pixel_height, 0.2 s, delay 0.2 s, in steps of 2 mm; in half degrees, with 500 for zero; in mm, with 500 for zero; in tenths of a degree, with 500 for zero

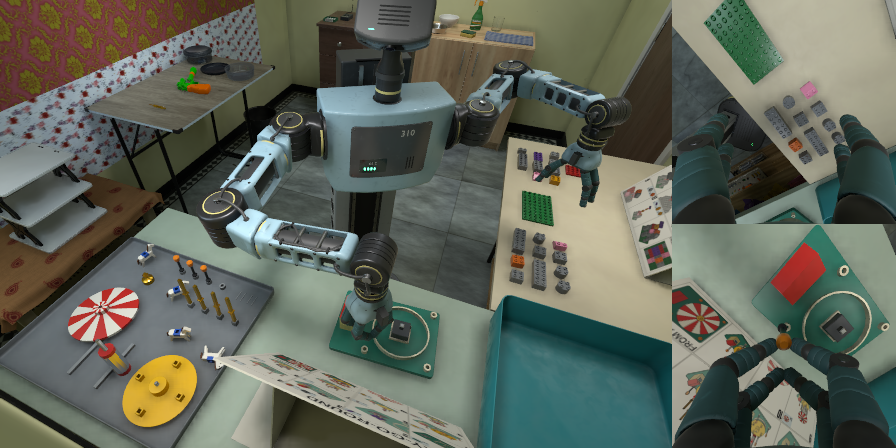R 68 656 383, 1 100 3, 89 -3 46, 10, tips 18 -13 131, 19 13 132, -19 6 131, -19 -6 130. L 641 598 783, -1 100 0, 54 0 -84, 112, tips 19 66 131, 19 -66 131, -19 -66 131, -19 66 131. Base. Camera 1575, 0 69 73, 100 -1 0

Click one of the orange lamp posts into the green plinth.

R371339439499499499490t500506498i500490497m500493497r500507497 L564186488t500500500r500500500 B500500500
